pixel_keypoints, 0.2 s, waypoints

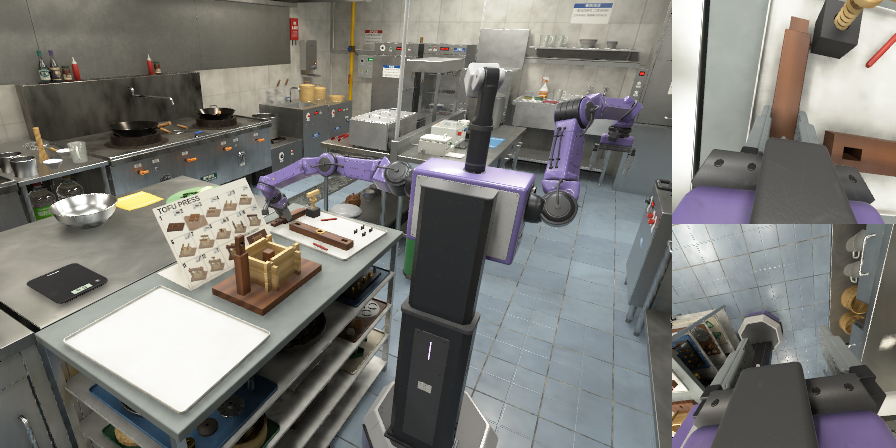R 981 -197 1505, -2 91 42, 85 23 -46, 94. L -233 -36 1926, 28 62 73, 80 27 -54, 35. Base. Camera 805, 2 -91 -42

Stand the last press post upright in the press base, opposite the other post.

R779368500 L439461500452488502446485498 B500500500
